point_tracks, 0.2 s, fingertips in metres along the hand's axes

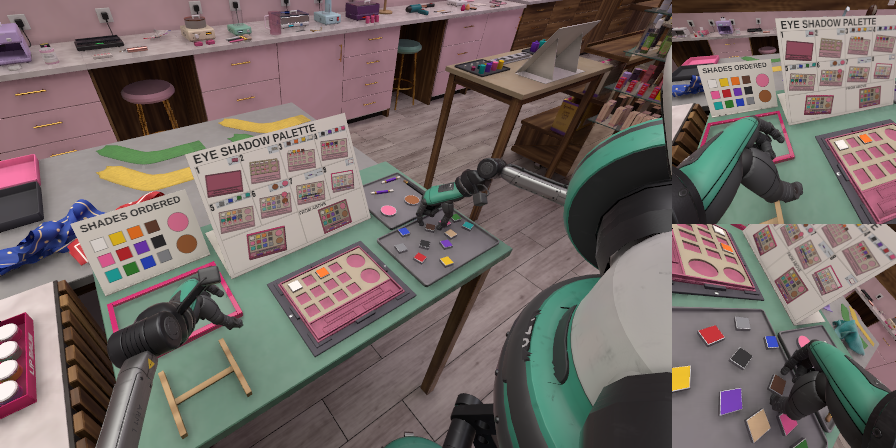R 263 0 978, -3 75 66, -95 -23 22, 19, tips 15 23 125, 15 71 125, 7 43 74, -10 40 66, -22 39 60. L -203 154 654, 43 40 81, 60 53 -59, 45, tips 15 -6 124, 15 -87 126, 6 -44 74, -10 -40 66, -22 -39 59. Base. Camera 658, 3 -75 -66
0: (439.4, 187.7, 0.899)
1: (436.8, 224.7, 0.974)
2: (422.6, 221.4, 0.982)
3 thumb: (0.015, 0.023, 0.125)
4 index: (0.015, 0.071, 0.125)
5 middle: (0.007, 0.043, 0.074)
6 ring: (-0.010, 0.040, 0.066)
7 little: (-0.022, 0.039, 0.060)
10: (173.7, 290.1, 0.557)
11: (233.2, 318.1, 0.635)
12: (218.6, 294.7, 0.673)
13 thumb: (0.015, -0.006, 0.124)
14 index: (0.015, -0.087, 0.126)
15 middle: (0.006, -0.044, 0.074)
16 ring: (-0.010, -0.040, 0.066)
17 little: (-0.022, -0.039, 0.059)
base: (0.000, 0.000, 0.000)

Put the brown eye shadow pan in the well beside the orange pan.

0: (439.0, 189.1, 0.902)
1: (436.4, 225.8, 0.977)
2: (422.2, 222.6, 0.985)
5 middle: (0.006, 0.043, 0.074)
7 little: (-0.021, 0.039, 0.060)
10: (173.7, 290.1, 0.557)
11: (233.2, 318.2, 0.635)
12: (218.6, 294.7, 0.673)
14 index: (0.015, -0.088, 0.126)
17 little: (-0.021, -0.039, 0.059)
